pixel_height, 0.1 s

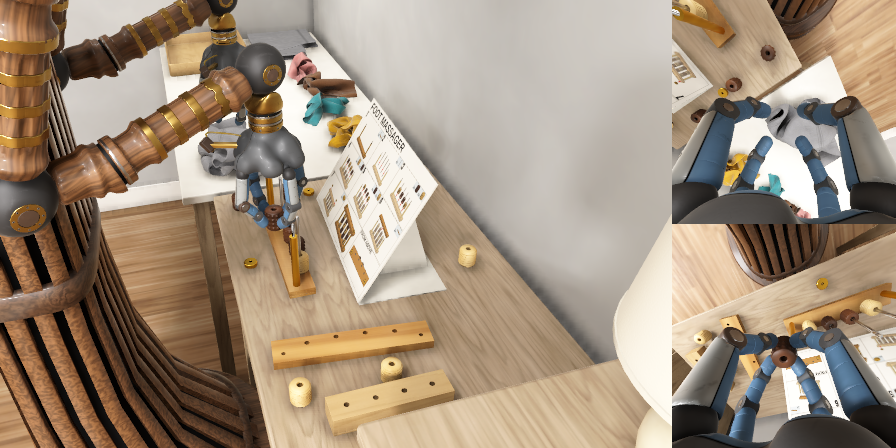R -126 627 959, 1 100 0, 76 0 65, 31, tips 0 -26 178, 25 -1 178, -1 25 178, -25 0 179. L -267 622 1415, 0 100 0, -88 0 -47, 59, tips 0 39 179, 39 0 179, 0 -39 179, -39 0 179. Base. Camera 836, -1 56 83, 100 2 0

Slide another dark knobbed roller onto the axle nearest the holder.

R287199215500500501485t500511494i483501491m500483491r518499491 L232112214500500500501t500500501i500500500m500500499r500500499 B500500500
